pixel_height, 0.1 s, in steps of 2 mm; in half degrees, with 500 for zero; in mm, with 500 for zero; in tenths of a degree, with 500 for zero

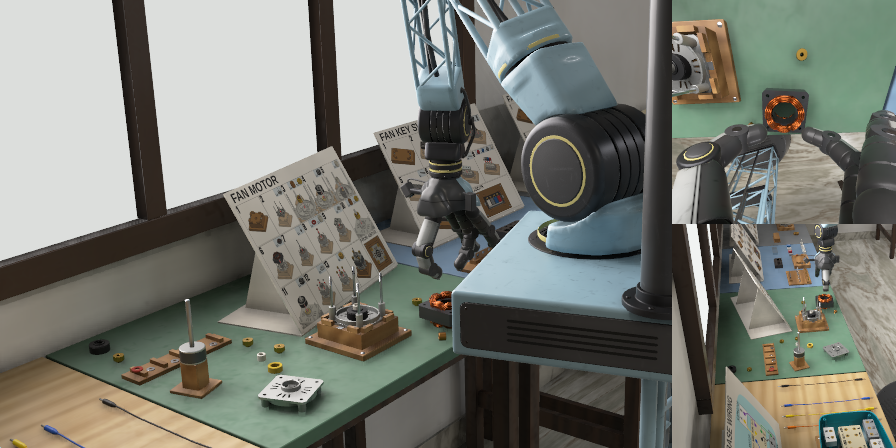R 174 615 1746, 0 100 0, 72 0 69, 44, tips 0 -34 167, 30 116 164, 0 34 170, -30 119 162. Base. Camera 1524, -2 29 96, 100 6 0

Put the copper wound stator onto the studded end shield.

R447266455500500500598t500447510i500479512m500552509r500473516 B500500500
